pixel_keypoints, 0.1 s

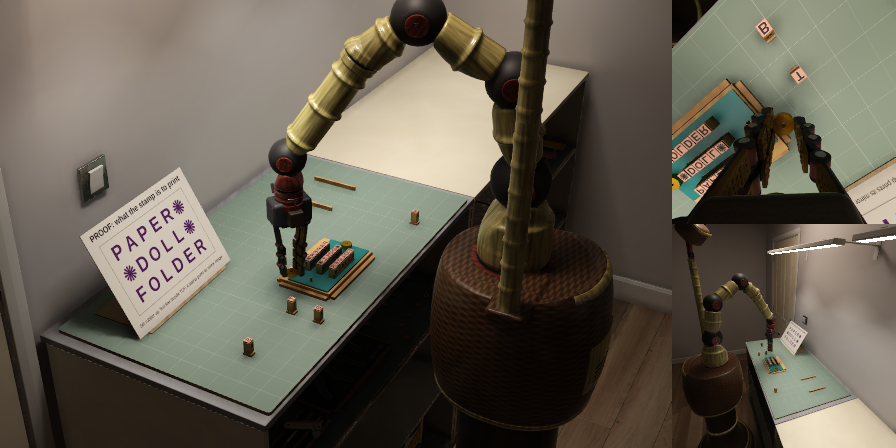R -103 96 2232, 0 86 51, -91 21 -36, 24. Base. Camera 2228, 0 -86 -51

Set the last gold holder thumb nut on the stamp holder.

R470487510477549512465559509 B500500500
